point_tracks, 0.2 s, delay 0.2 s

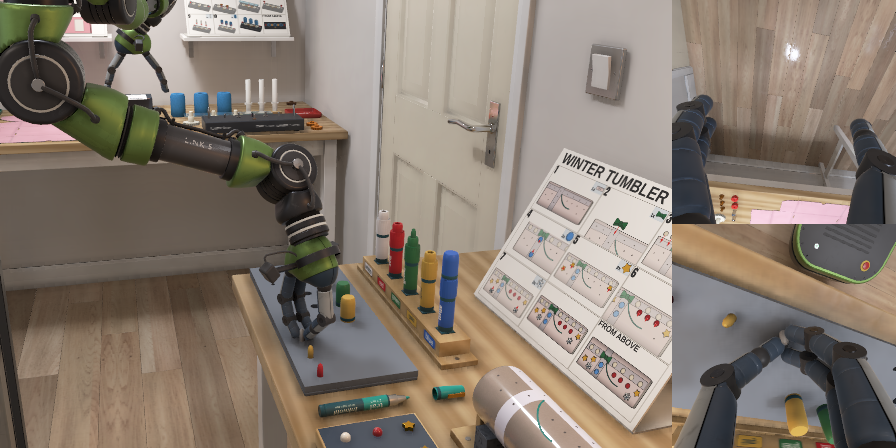R -46 158 1060, -9 91 40, -68 -35 65, 0, tips 0 -8 145, 12 9 147, -12 4 145. L -524 -359 1842, -2 94 33, -93 10 -35, 126, tips 0 75 145, 12 -74 147, -12 -74 147. Base. Camera 519, 2 -94 -33
0: (311.1, 256.3, 1.012)
1: (309.2, 330.3, 1.054)
2: (300.5, 324.4, 1.067)
3: (0.000, -0.008, 0.145)
4: (0.012, 0.009, 0.147)
5: (-0.012, 0.004, 0.145)
10: (131.9, 39.2, 1.802)
11: (106.1, 87.2, 1.817)
12: (163.5, 85.5, 1.867)
13: (0.000, 0.075, 0.145)
14: (0.012, -0.074, 0.147)
15: (-0.012, -0.074, 0.147)
base: (0.000, 0.000, 0.000)

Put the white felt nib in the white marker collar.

0: (311.0, 250.3, 1.010)
1: (309.1, 324.8, 1.051)
2: (300.4, 318.9, 1.064)
3: (0.000, -0.005, 0.143)
4: (0.012, 0.003, 0.145)
10: (131.9, 39.2, 1.803)
11: (106.1, 87.2, 1.817)
12: (163.6, 85.5, 1.867)
